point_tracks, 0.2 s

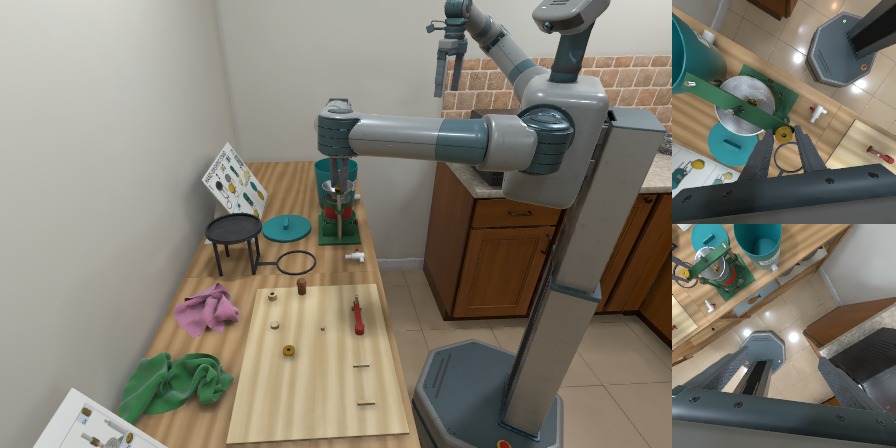R 395 -477 1304, 1 86 51, 63 -40 66, 128. L 11 -132 1273, 1 86 51, 64 39 -67, 38. Base. Camera 771, -1 -86 -51
0: (450.7, 52.5, 1.243)
1: (436.4, 92.9, 1.255)
2: (454.3, 86.2, 1.353)
10: (337.9, 151.9, 1.212)
11: (343.5, 187.7, 1.253)
12: (332.7, 182.4, 1.292)
base: (0.000, 0.000, 0.000)

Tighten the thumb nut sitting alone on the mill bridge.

0: (450.7, 52.5, 1.243)
1: (436.3, 92.9, 1.255)
2: (454.2, 86.2, 1.353)
10: (337.7, 151.9, 1.212)
11: (338.5, 186.1, 1.265)
12: (337.2, 183.8, 1.282)
